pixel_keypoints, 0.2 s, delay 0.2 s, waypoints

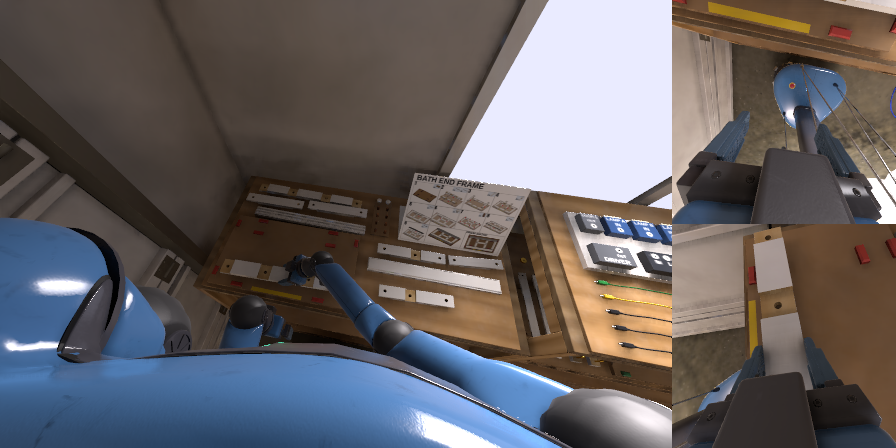R -191 191 902, -66 31 69, 17 -83 53, 56. L -186 311 699, 0 54 84, 98 17 -11, 94. Base. Head 12 57. Camera 1744, 0 -54 -84

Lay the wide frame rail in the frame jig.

R457570495437589501442565494 L425645500455663500418651500 B500500500
